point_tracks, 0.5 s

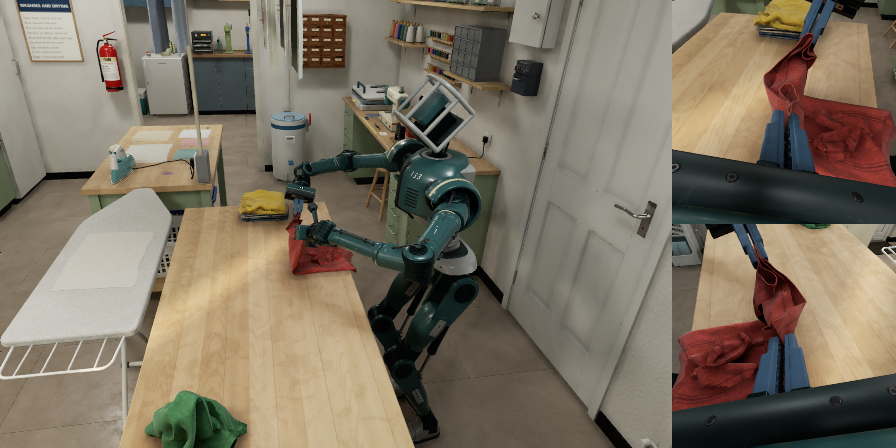R -145 -37 1711, -7 83 -56, -97 -20 -17, 4. L -113 36 1564, -39 5 92, 92 9 39, 3. Base. Camera 1790, 2 -89 -46
0: (299.9, 187.8, 1.778)
1: (299.3, 213.7, 1.713)
2: (293.0, 212.3, 1.709)
10: (314.2, 232.5, 1.453)
11: (305.0, 233.8, 1.568)
12: (298.6, 233.3, 1.559)
base: (0.000, 0.000, 0.000)

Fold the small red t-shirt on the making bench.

0: (313.4, 189.6, 1.795)
1: (312.7, 215.6, 1.731)
2: (306.6, 212.8, 1.721)
10: (330.5, 233.8, 1.469)
11: (319.0, 235.5, 1.582)
12: (314.0, 233.3, 1.575)
